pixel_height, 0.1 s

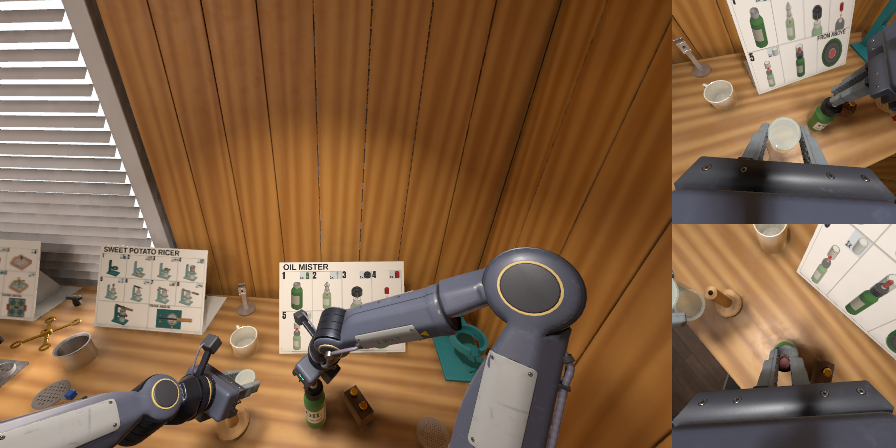R -59 604 384, -26 94 23, 67 0 75, 15. L -200 569 348, 34 71 61, 88 0 -48, 42. Base. Camera 779, 0 46 89, 100 0 0

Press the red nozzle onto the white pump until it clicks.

R311375171500500500485 L244380210500500500488 B500500500
